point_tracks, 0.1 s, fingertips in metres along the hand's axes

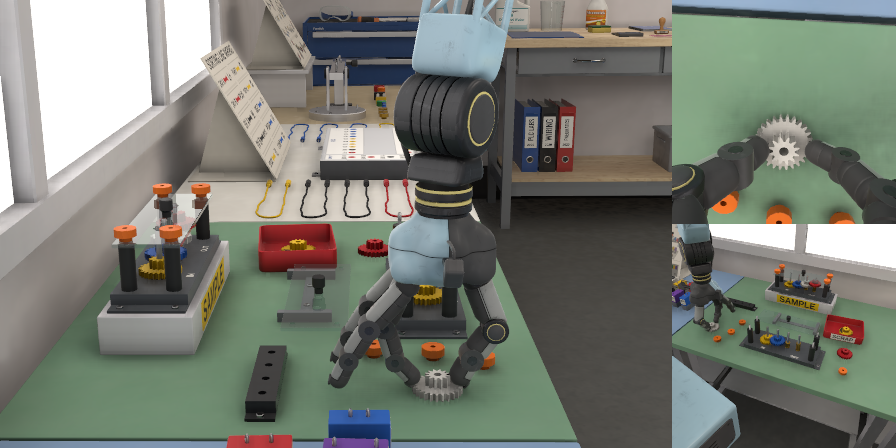R 112 156 1042, 0 97 26, -100 -1 3, 31, tips 0 -25 176, 30 108 170, 0 29 178, -30 108 169. Base. Camera 462, -1 -96 -27
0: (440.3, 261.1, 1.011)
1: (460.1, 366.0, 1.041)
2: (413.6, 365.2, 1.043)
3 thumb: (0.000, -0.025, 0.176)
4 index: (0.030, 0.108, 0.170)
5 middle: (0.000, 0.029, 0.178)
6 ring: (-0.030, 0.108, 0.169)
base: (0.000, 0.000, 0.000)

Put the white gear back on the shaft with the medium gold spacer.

0: (440.0, 250.2, 1.009)
1: (452.9, 355.5, 1.040)
2: (420.0, 354.9, 1.041)
3 thumb: (0.000, -0.017, 0.173)
4 index: (0.030, 0.100, 0.175)
5 middle: (0.000, 0.015, 0.173)
6 ring: (-0.030, 0.100, 0.174)
